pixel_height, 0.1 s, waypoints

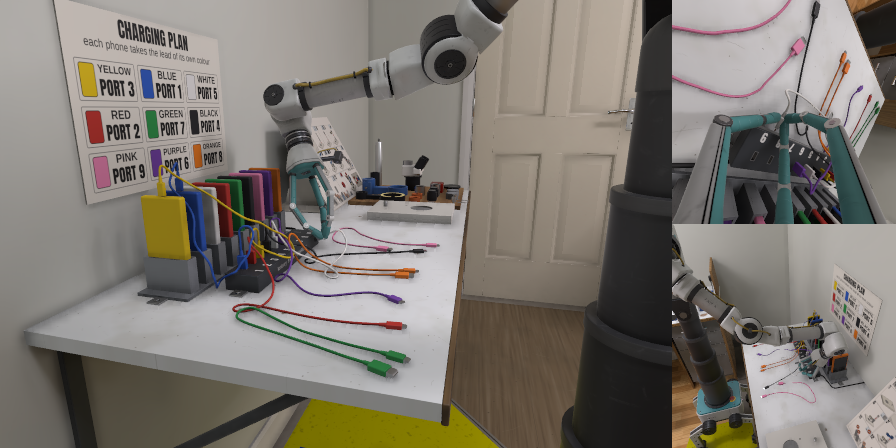R -33 251 894, 24 84 -49, -27 -42 -86, 0, tips 0 -11 197, 4 2 199, -3 2 199. Base. Camera 286, 0 25 97, 100 2 0

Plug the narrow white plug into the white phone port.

R322233035501501500554t500530487i461478475m540477474 B500500500
